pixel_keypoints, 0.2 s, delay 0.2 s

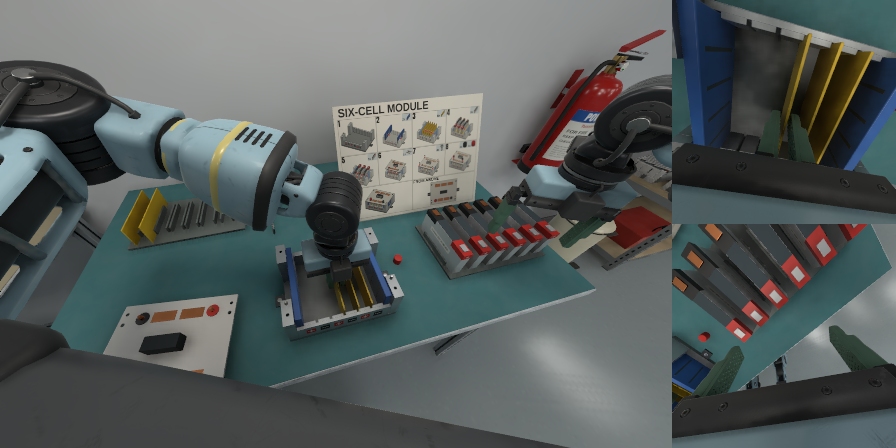R 355 16 409, 0 68 74, 96 20 -19, 110. L -1 115 458, 0 68 74, 97 -18 17, 12. Base. Head 9 48. Camera 476, 0 -67 -74

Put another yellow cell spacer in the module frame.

L499527493507578495490584493 B500500500
